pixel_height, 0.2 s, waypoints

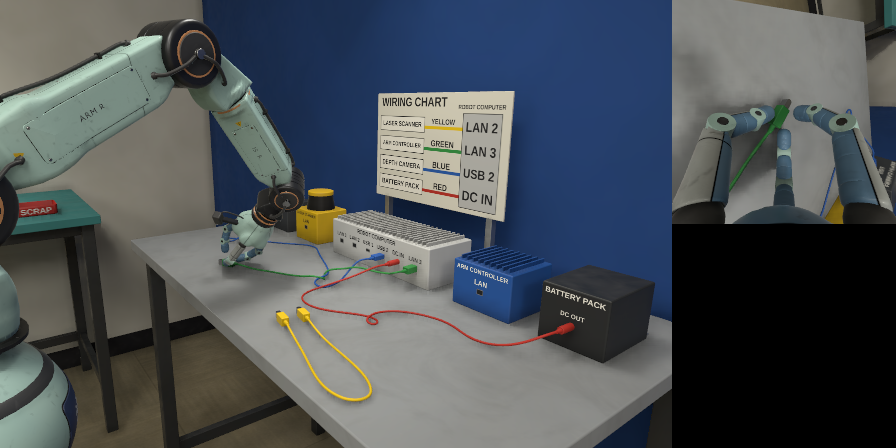R -248 353 1120, -58 70 41, 21 -35 91, 26, tips 0 -21 146, 18 11 146, -18 11 146. Base. Camera 381, 0 24 97, 100 0 0

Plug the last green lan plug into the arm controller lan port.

R229257021500499500501t500500500i501500500m499499500 B500500500
